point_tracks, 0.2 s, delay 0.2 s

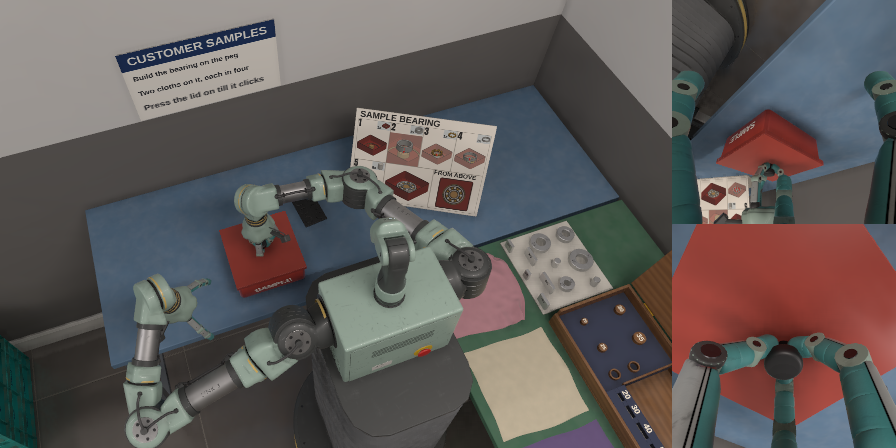R -216 64 1698, -1 53 85, -85 44 -28, 10, tips 0 -14 144, 10 7 143, -11 7 144. L -370 225 1508, 14 29 95, -98 15 10, 142, tips 0 82 147, 71 -41 147, -71 -41 147. Base. Camera 1560, 1 -54 -84
0: (256.7, 223.3, 1.596)
1: (265.6, 242.7, 1.702)
2: (256.3, 247.4, 1.693)
3: (0.000, -0.014, 0.144)
4: (0.010, 0.007, 0.143)
5: (-0.011, 0.007, 0.144)
10: (173.7, 302.4, 1.395)
11: (162.3, 313.9, 1.516)
12: (222.4, 305.5, 1.501)
13: (0.000, 0.082, 0.147)
14: (0.071, -0.041, 0.147)
15: (-0.071, -0.041, 0.147)
base: (0.000, 0.000, 0.000)

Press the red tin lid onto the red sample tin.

0: (257.2, 223.9, 1.600)
1: (264.3, 244.1, 1.705)
2: (258.2, 247.2, 1.699)
3: (-0.001, -0.003, 0.139)
4: (-0.011, -0.003, 0.128)
5: (0.009, -0.007, 0.129)
10: (173.8, 302.4, 1.395)
11: (162.3, 313.9, 1.516)
12: (222.4, 305.5, 1.501)
13: (0.000, 0.081, 0.147)
14: (0.070, -0.041, 0.147)
15: (-0.070, -0.041, 0.147)
